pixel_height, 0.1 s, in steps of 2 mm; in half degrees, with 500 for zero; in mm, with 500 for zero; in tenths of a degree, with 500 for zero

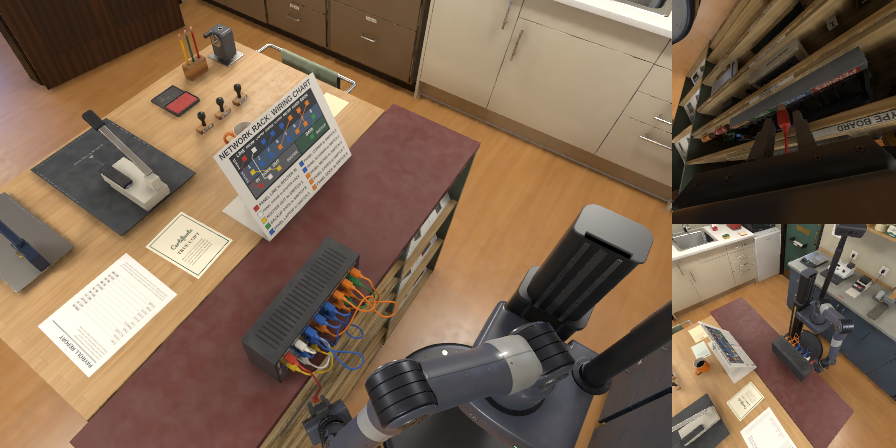R -42 1275 315, -29 73 62, -87 7 -49, 28. Base. Camera 2005, 0 82 58, 100 0 0

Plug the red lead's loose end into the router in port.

R316402363 B500500500
